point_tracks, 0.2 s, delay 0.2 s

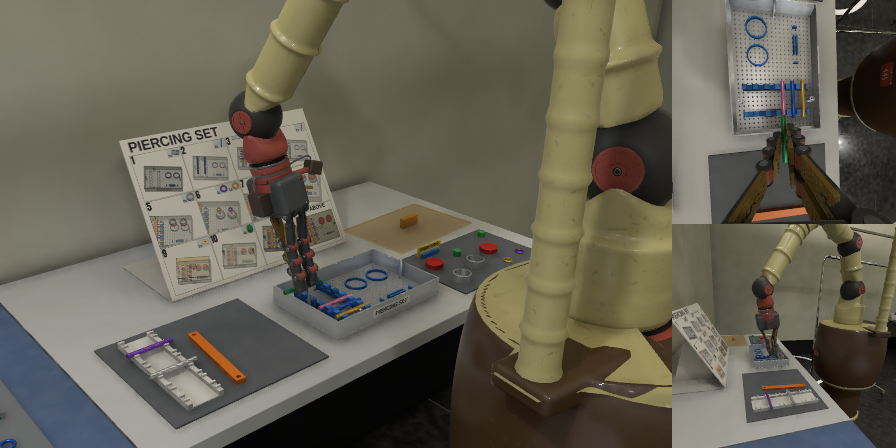R -57 88 1184, 24 92 32, 66 9 -75, 7. Base. Camera 605, 2 -93 -37
0: (281.4, 209.3, 1.145)
1: (295.3, 275.1, 1.194)
2: (305.5, 277.5, 1.174)
base: (0.000, 0.000, 0.000)

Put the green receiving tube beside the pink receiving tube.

0: (302.3, 207.4, 1.198)
1: (318.1, 270.9, 1.242)
2: (327.2, 272.2, 1.223)
